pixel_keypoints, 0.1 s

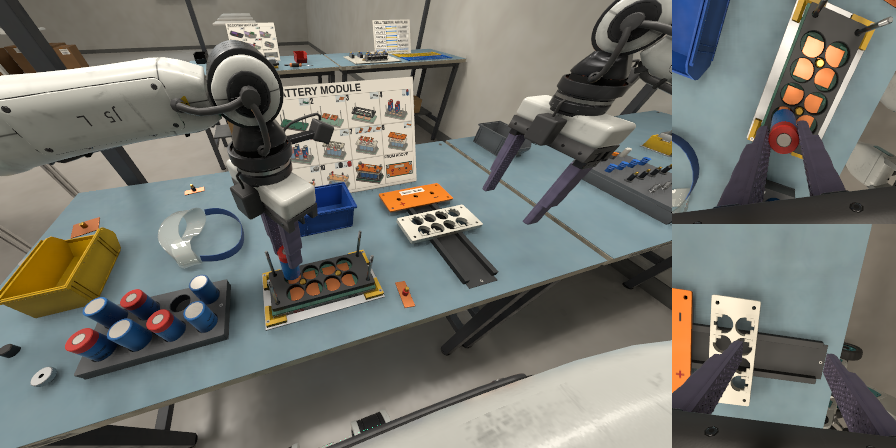R 339 -47 435, 0 70 71, 28 68 -68, 92. L -85 52 394, 0 70 71, 72 50 -49, 31. Base. Camera 426, 0 -70 -71

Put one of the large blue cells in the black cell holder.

R714373500 L437465505458554510444533498 B500500500
